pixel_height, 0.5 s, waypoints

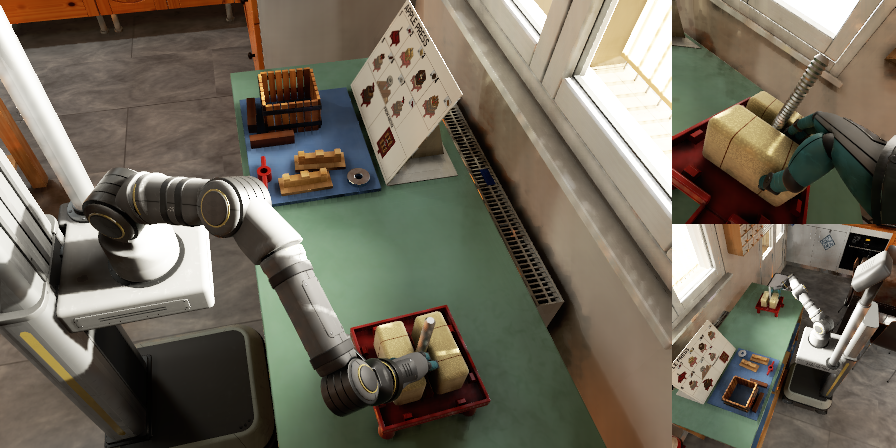R 128 868 374, 3 95 30, 96 -11 27, 50, tips 12 6 105, 18 69 105, 4 69 105. Base. Camera 987, 1 78 63, 100 -1 0

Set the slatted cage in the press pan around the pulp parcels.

R404369119502499500507t500498500i500506500m500506500 B500499500
